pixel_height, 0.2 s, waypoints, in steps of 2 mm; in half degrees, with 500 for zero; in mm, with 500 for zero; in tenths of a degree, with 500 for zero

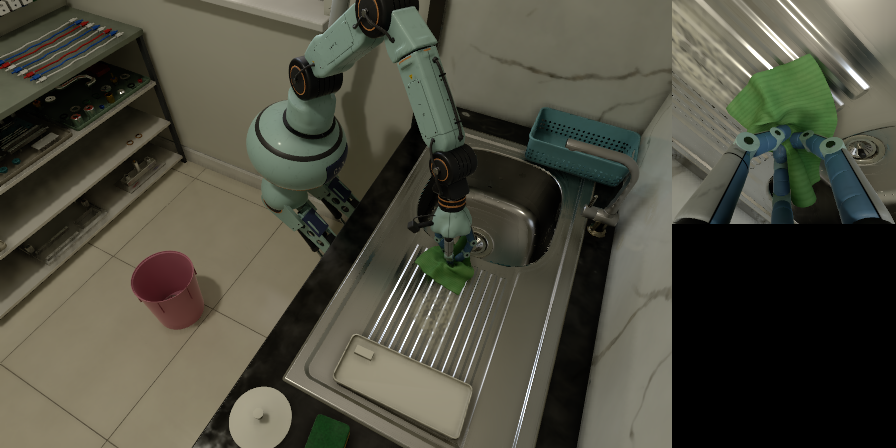R 267 864 610, 11 95 -29, 33 24 91, 7, tips 0 0 146, -3 16 143, -17 5 141. Base. Camera 1714, -1 77 64, 100 1 0

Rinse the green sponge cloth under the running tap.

R444270425500500500508t500522484i484473481m518494491 B500500500
